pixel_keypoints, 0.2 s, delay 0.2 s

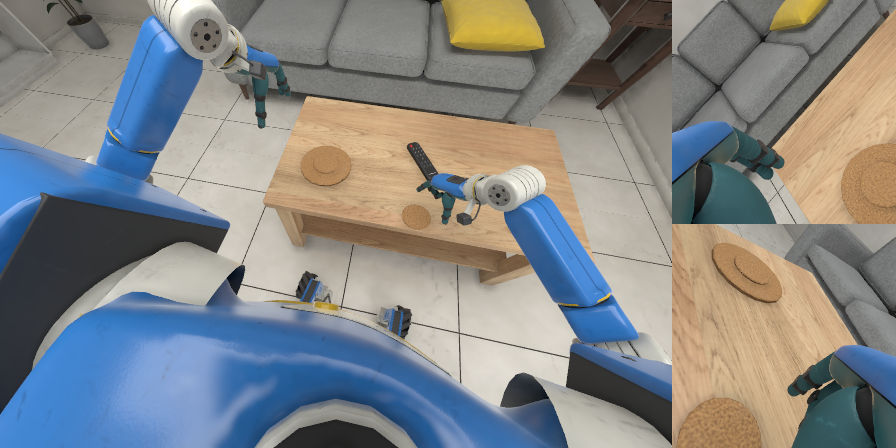R 270 -57 631, 0 45 89, -44 -80 40, 72, tips 15 -12 123, 16 105 124, 6 44 74. L -142 -269 510, 0 45 90, -34 84 -42, 96, tips 15 12 123, 21 -106 124, 4 -106 125. Camera 619, 0 -44 -90

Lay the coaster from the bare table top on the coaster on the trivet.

R607436558601486559578461540t500500500i500500500m500500500 L421232500
